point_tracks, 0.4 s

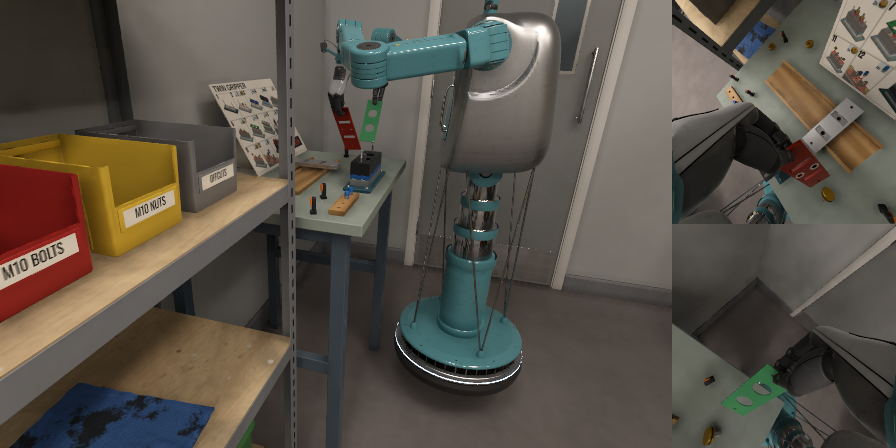R 147 -453 1573, -19 98 -8, 28 13 95, 0, tips 15 43 122, 24 48 125, 6 49 125. L 11 -352 1306, 11 62 78, 31 -76 57, 0, tips 13 -42 123, 20 -52 125, 5 -52 125. Base. Camera 1210, 3 -93 -37
0: (380.1, 71.2, 1.582)
1: (373.8, 100.7, 1.563)
2: (374.8, 102.9, 1.582)
3: (0.015, 0.043, 0.122)
4: (0.024, 0.048, 0.125)
5: (0.006, 0.049, 0.125)
10: (334.4, 74.7, 1.213)
11: (339.7, 107.4, 1.312)
12: (337.7, 111.3, 1.300)
13: (0.013, -0.042, 0.123)
14: (0.020, -0.052, 0.125)
15: (0.005, -0.052, 0.125)
base: (0.000, 0.000, 0.000)

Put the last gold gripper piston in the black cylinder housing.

0: (375.2, 68.2, 1.587)
1: (368.9, 97.3, 1.566)
2: (369.9, 99.6, 1.585)
3: (0.018, 0.065, 0.111)
4: (0.018, 0.031, 0.116)
5: (0.004, 0.030, 0.111)
10: (323.0, 78.8, 1.195)
11: (329.3, 108.5, 1.300)
12: (327.5, 113.1, 1.290)
13: (0.016, -0.067, 0.110)
14: (0.020, -0.035, 0.117)
15: (0.005, -0.035, 0.115)
